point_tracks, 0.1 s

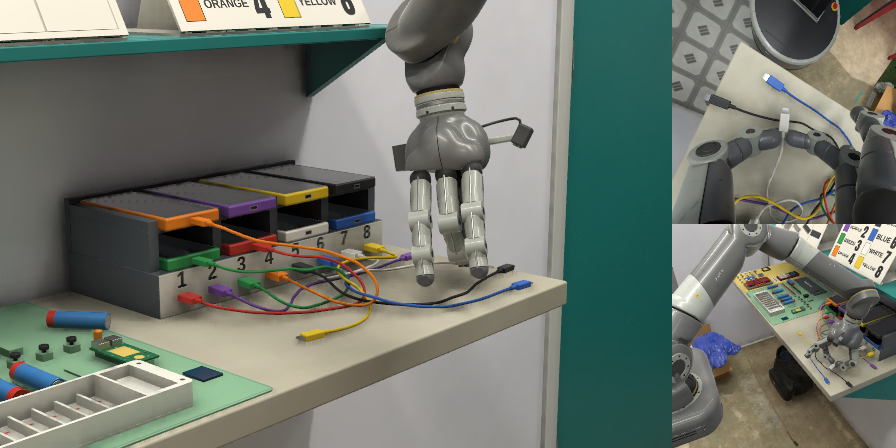R 153 46 1282, 15 99 -4, -28 0 -96, 4, tips 0 -15 159, 30 95 176, 0 12 161, -30 95 176. Camera 352, -1 -98 -22
0: (448.3, 161.7, 1.286)
1: (465.7, 261.0, 1.293)
2: (462.3, 261.8, 1.270)
3: (0.000, -0.015, 0.159)
4: (0.030, 0.095, 0.176)
5: (0.000, 0.012, 0.161)
6: (-0.030, 0.095, 0.176)

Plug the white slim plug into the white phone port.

0: (445.9, 160.3, 1.284)
1: (464.2, 259.3, 1.292)
2: (462.4, 260.2, 1.272)
3: (0.000, -0.002, 0.150)
5: (0.000, -0.006, 0.149)
6: (-0.030, 0.094, 0.176)
